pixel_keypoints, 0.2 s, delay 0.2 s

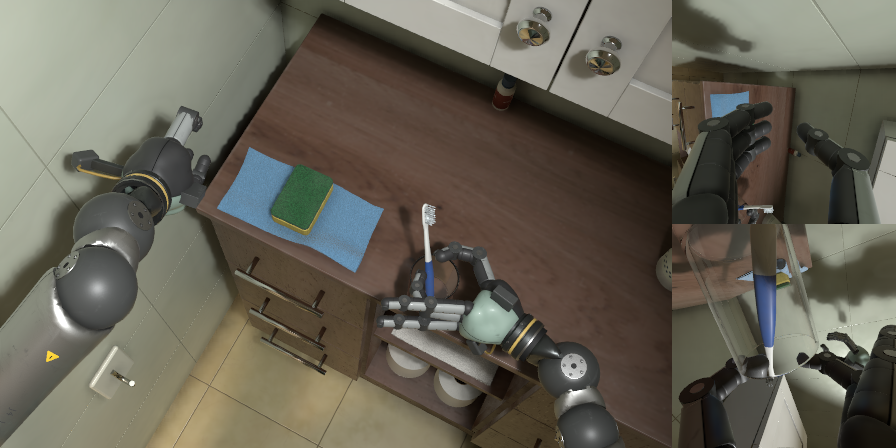R 124 54 1090, -75 -58 31, -65 59 -47, 27, tips 0 -25 130, 23 100 132, 0 20 131, -23 98 133. L -182 -102 980, 15 -47 87, 30 -82 -49, 28, tips 0 24 145, 23 -22 147, 0 -22 146, -23 -22 146. Camera 1142, 0 -37 -93

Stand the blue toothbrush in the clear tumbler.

R662639497601545496582573498t500502499i500502498m500501500r500502498 L319437500t500500500i500500500m500500500r500500500
